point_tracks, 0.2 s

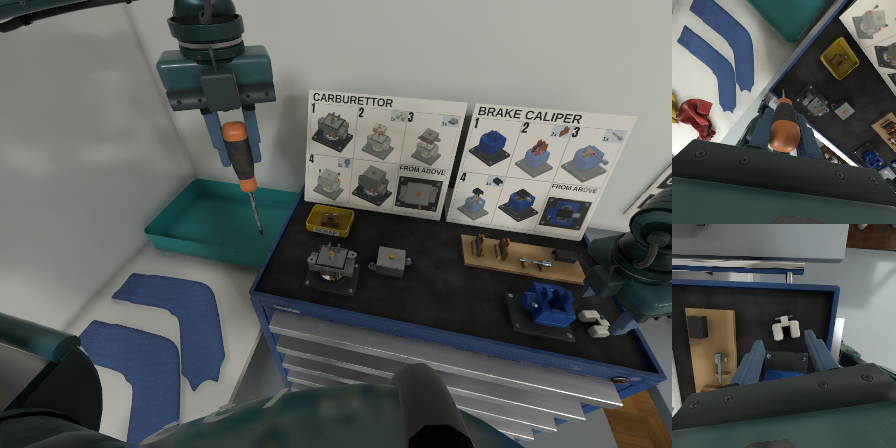R 432 136 457, 25 68 69, 5 70 -71, 56. L -129 -95 383, -1 70 71, 96 -19 20, 29. Base. Head 15 44. Camera 472, 0 -72 -70
0: (638.6, 264.7, 0.374)
1: (586.3, 287.1, 0.484)
2: (620.5, 330.3, 0.430)
10: (213.6, 52.4, 0.298)
11: (258.0, 150.2, 0.388)
12: (220.6, 155.1, 0.378)
base: (0.000, 0.000, 0.000)
head: (0.254, 0.770)

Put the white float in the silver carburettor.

0: (637.0, 265.4, 0.375)
1: (584.5, 286.7, 0.486)
2: (619.8, 331.7, 0.430)
10: (213.3, 52.4, 0.298)
11: (246.9, 151.7, 0.385)
12: (231.7, 153.7, 0.381)
